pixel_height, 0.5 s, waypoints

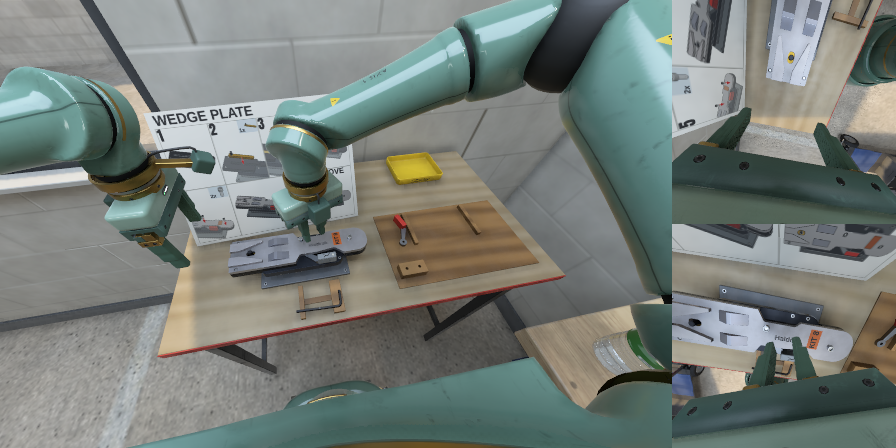R -46 371 270, 0 100 0, 82 0 57, 23. L -259 321 223, 0 100 0, 17 0 -98, 88. Base. Head -10 52. Camera 480, 0 79 62, 100 0 0

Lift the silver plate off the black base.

R352229128500624500500 L267238113500499500500 B500500500 E500499
